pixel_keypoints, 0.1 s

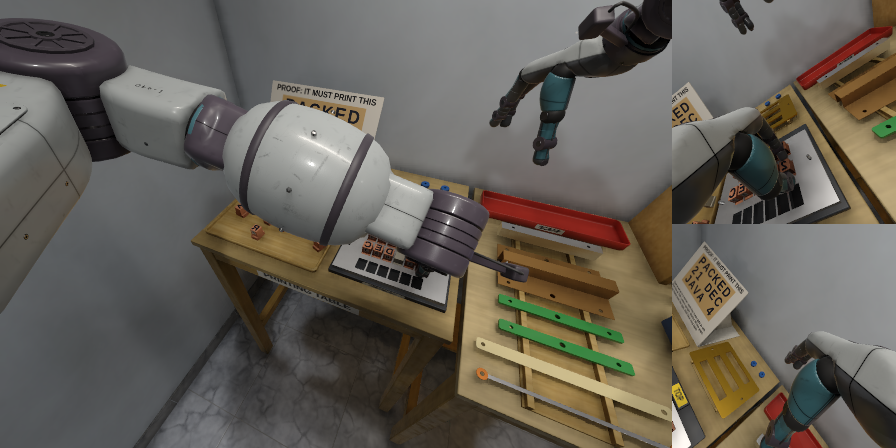R 343 -167 486, 0 70 72, -5 -71 70, 119, tips 21 -14 152, 30 130 154, 6 130 154. L 180 77 539, 0 65 76, -33 72 -62, 10, tips 22 -36 153, 24 -80 155, 9 -53 90. Base. Head -3 46. Camera 487, 0 -70 -72

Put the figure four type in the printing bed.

Rt500500500i500500500m500500500 L603495495585559500586545493t500500500i499500500m500499502 B500500500
